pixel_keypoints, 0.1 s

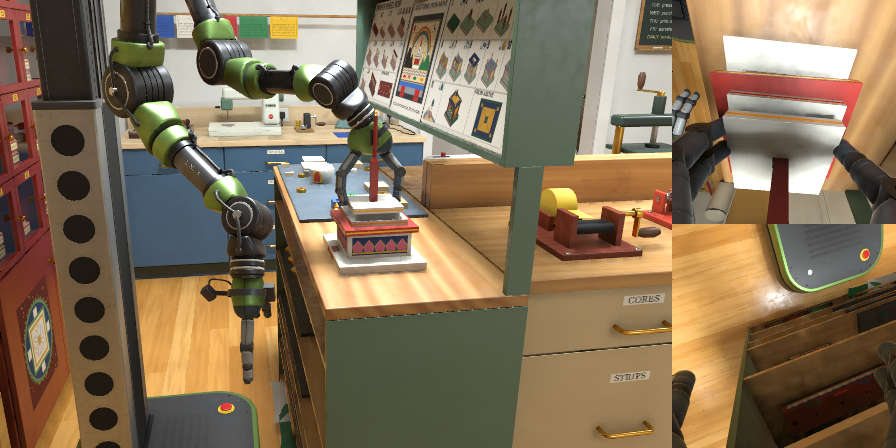R -148 222 1076, 4 87 49, 2 -49 87, 126, tips 0 -88 137, 12 87 138, -12 87 138. L 71 -56 1184, 2 100 9, 98 -4 17, 91, tips 0 53 145, 12 -55 146, -12 -56 147. Base. Camera 1277, 1 -95 -30

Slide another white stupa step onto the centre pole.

R412599500413720500425640500t500500500i500500500m500500500 L533378504556465502510468504t500466496i500529499m500527499 B500500500
